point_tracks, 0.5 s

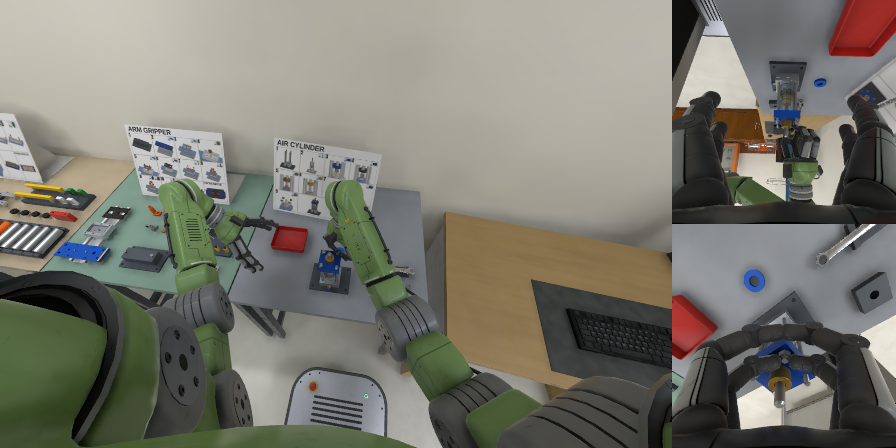R 20 84 786, 0 59 81, 73 55 -40, 0, tips 18 -5 129, 18 4 129, -18 12 131, -18 -12 131. L -217 66 738, 64 53 56, 15 -80 58, 126, tips 18 74 147, 18 -74 147, -18 -74 147, -18 74 147. Base. Camera 838, 0 -59 -81
0: (342.3, 227.7, 0.689)
1: (339.1, 247.2, 0.790)
2: (343.7, 250.9, 0.782)
3: (0.018, -0.005, 0.129)
4: (0.018, 0.004, 0.129)
5: (-0.018, 0.012, 0.131)
6: (-0.018, -0.012, 0.131)
10: (227.8, 224.1, 0.670)
11: (270.3, 225.3, 0.780)
12: (254.9, 266.8, 0.695)
13: (0.018, 0.074, 0.147)
14: (0.018, -0.074, 0.147)
15: (-0.018, -0.074, 0.147)
16: (-0.018, 0.074, 0.147)
base: (0.000, 0.000, 0.000)

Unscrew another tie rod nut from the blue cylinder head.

0: (340.3, 226.8, 0.692)
1: (336.8, 247.1, 0.791)
2: (342.6, 249.2, 0.787)
3: (0.018, 0.011, 0.116)
4: (0.018, -0.021, 0.107)
5: (-0.018, -0.018, 0.106)
6: (-0.018, 0.018, 0.106)
10: (227.8, 224.1, 0.670)
11: (270.3, 225.4, 0.780)
12: (254.8, 266.9, 0.695)
